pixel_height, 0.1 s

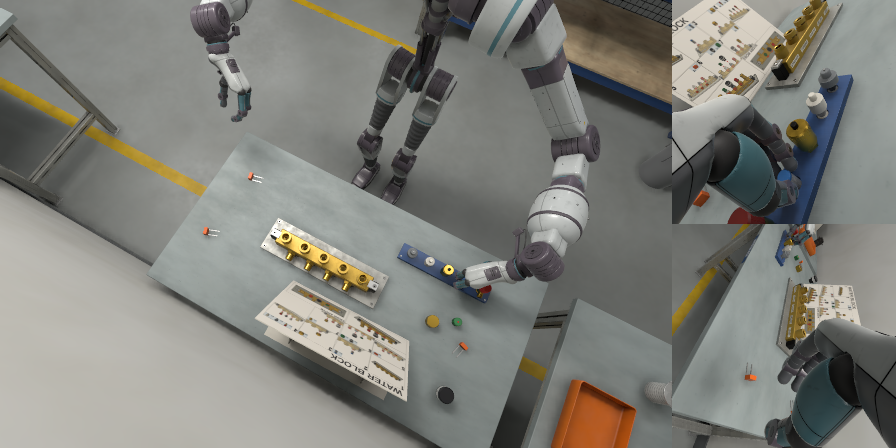R -318 1015 702, -35 86 -36, 72 0 -70, 48, tips 22 24 153, 30 92 155, 6 92 154. L 440 1168 180, -5 100 -1, 96 5 29, 11, tips 22 -41 153, 34 -72 155, 9 -73 155. Camera 1219, 2 95 30, 100 -2 0

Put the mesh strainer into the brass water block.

R230108204t500500500i500500500m500500500 L465278053500500500489t502483494i499508497m499507496
